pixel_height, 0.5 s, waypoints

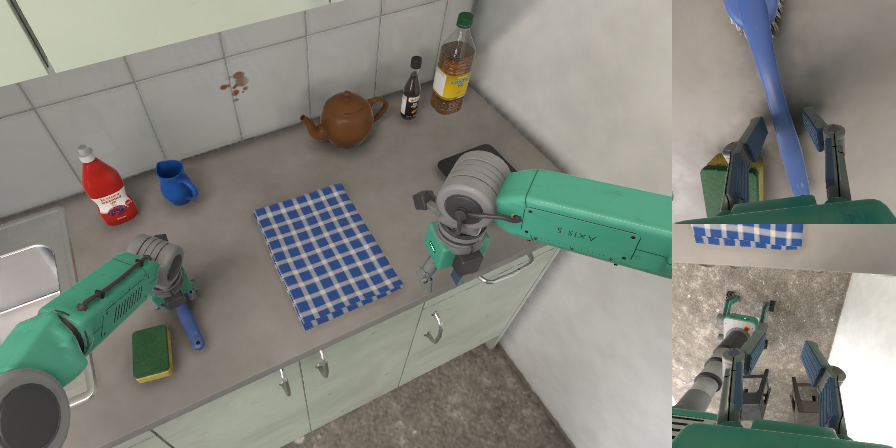R 169 654 383, 0 100 -1, 96 0 29, 42. L -323 860 459, -11 97 19, 86 0 50, 42. Base. Camera 884, 0 80 60, 100 0 0

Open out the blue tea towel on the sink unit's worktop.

R441279230500500500500 L178286100496509499503 B500500500
